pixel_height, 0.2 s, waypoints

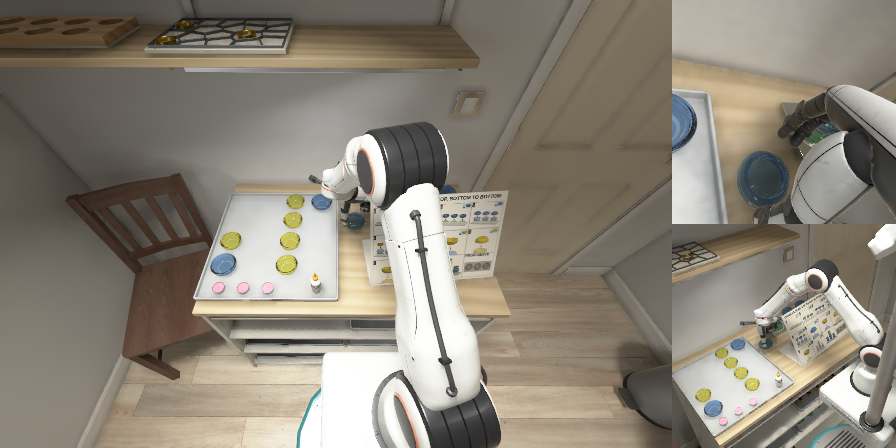R 76 771 692, 1 100 1, 64 -2 77, 98, tips 21 7 177, 34 126 178, 9 126 178, -14 57 94, -30 56 85. Base. Head 0 50. Camera 828, 0 77 64, 100 0 0

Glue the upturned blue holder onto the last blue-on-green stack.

R355213047500500500501t500500500i500500500m500500500r500501499l500500500 B500500500
